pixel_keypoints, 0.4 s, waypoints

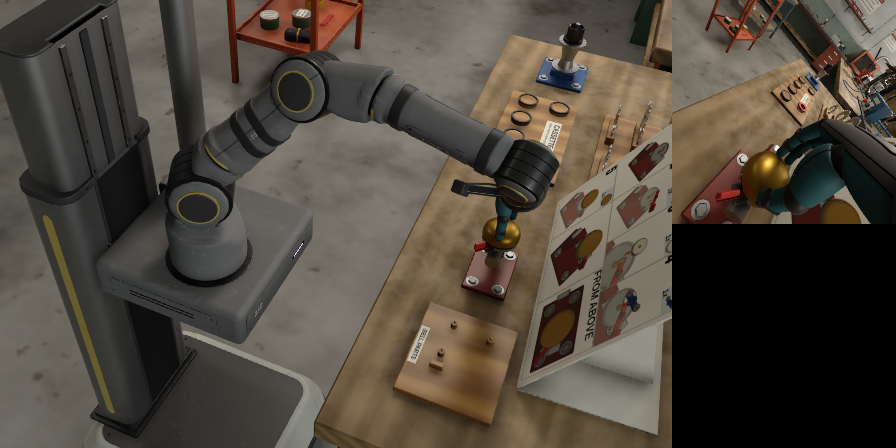R 256 -1 1084, -4 72 69, 38 -63 68, 41, tips 12 13 105, 18 66 106, 3 67 105. Base. Camera 855, 4 -72 -70

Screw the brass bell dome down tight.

R682409503647502518681497488t500500500i500499499m500499501 B500500500
